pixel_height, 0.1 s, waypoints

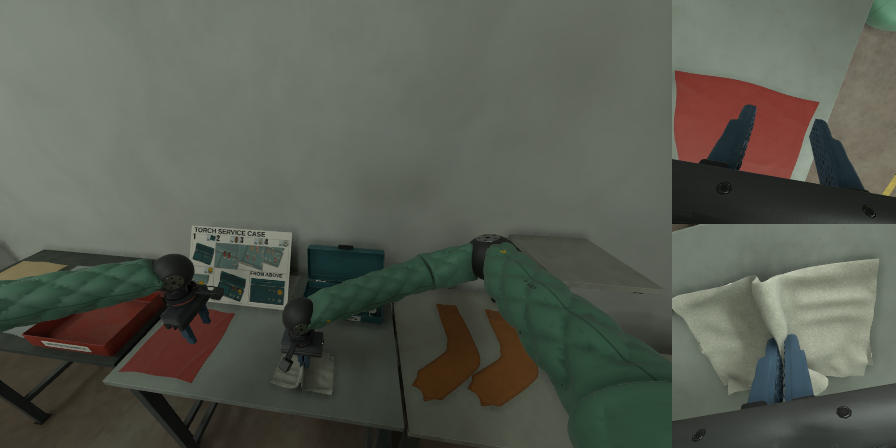R -90 685 377, -1 100 0, -99 -1 11, 4. L -382 567 402, 0 100 0, -13 0 -99, 51. Camera 721, 0 49 87, 100 0 0

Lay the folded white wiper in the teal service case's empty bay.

R303360043501501499502 L198328154501500500500
